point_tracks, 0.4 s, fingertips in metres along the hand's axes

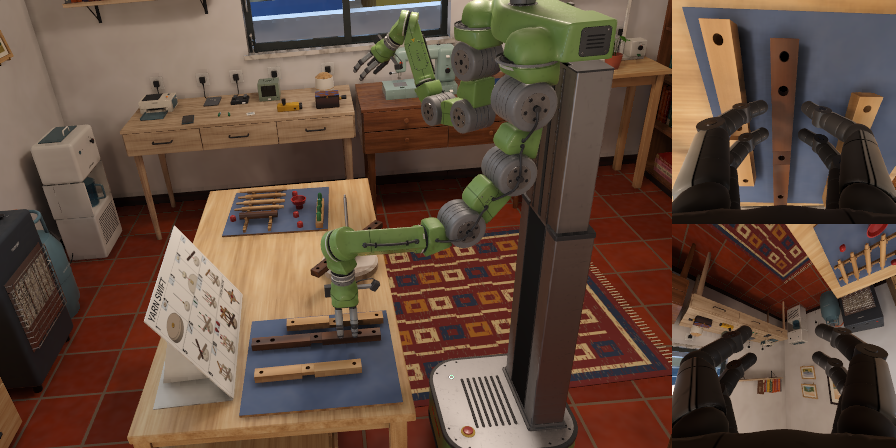R 111 -561 2104, -51 42 75, -62 43 -66, 70, tips 18 -43 147, 18 43 146, -18 43 146, -18 -43 147. L 29 267 1502, 7 86 50, 4 50 -87, 37, tips 18 27 146, 18 -26 146, -18 -26 146, -18 26 146. Base. Camera 1032, -7 -87 -50
0: (384.3, 48.4, 2.014)
1: (372.4, 66.4, 2.134)
2: (358.1, 72.7, 2.075)
3 thumb: (0.018, -0.043, 0.147)
4 index: (0.018, 0.043, 0.146)
5 middle: (-0.018, 0.043, 0.146)
6 ring: (-0.018, -0.043, 0.147)
10: (343.0, 288.2, 1.442)
11: (346.7, 332.6, 1.477)
12: (345.4, 318.4, 1.526)
13 thumb: (0.018, 0.027, 0.146)
14 index: (0.018, -0.026, 0.146)
15 middle: (-0.018, -0.026, 0.146)
16 ring: (-0.018, 0.026, 0.146)
base: (0.000, 0.000, 0.000)

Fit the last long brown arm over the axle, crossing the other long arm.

0: (384.2, 48.4, 2.014)
1: (372.3, 66.4, 2.134)
2: (358.0, 72.7, 2.075)
3 thumb: (0.018, -0.042, 0.147)
10: (342.5, 288.3, 1.443)
11: (346.2, 332.6, 1.478)
12: (344.9, 318.5, 1.527)
13 thumb: (0.018, 0.026, 0.146)
14 index: (0.018, -0.025, 0.146)
15 middle: (-0.018, -0.025, 0.146)
16 ring: (-0.018, 0.025, 0.146)
